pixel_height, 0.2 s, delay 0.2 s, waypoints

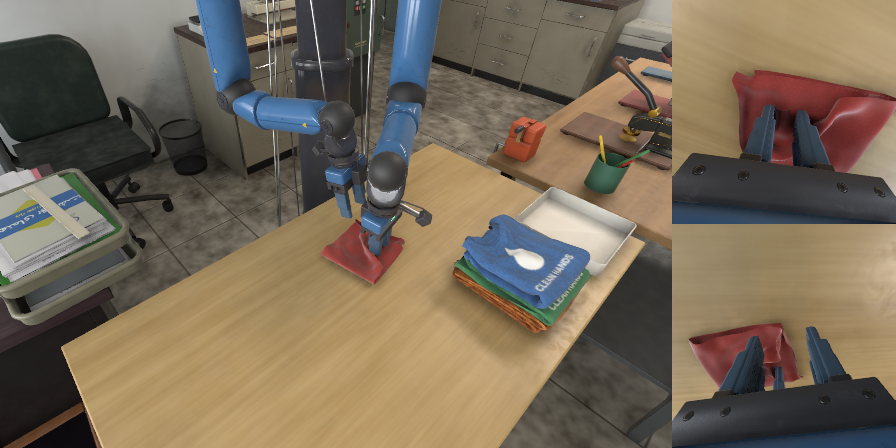R 44 588 729, 18 98 -5, 58 -7 81, 50. L 103 631 638, 2 99 12, -59 10 -80, 24. Base. Camera 650, 0 66 75, 100 0 0

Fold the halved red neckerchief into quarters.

R353205062500500500501 L380242019501500501487 B500500500
